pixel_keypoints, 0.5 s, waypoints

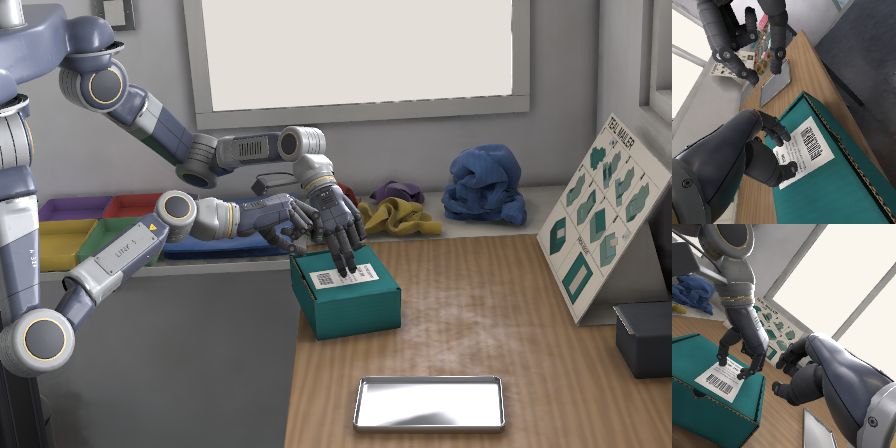R -50 31 1770, 66 62 42, 69 -72 -3, 18, tips 15 30 125, 23 63 125, 6 64 125, -10 40 66, -21 39 60. L 14 73 1876, 33 89 31, -21 -26 94, 32, tips 16 -23 124, 24 -70 125, 6 -70 125, -10 -40 66, -21 -40 59. Base. Camera 810, -6 -94 -34

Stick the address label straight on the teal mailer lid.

R421460500461539500479512500t500500500m500500500r500500500l500500500 L484479501503560502510574500t500499500i500500500m500500500r500500500l500500500 B500500500
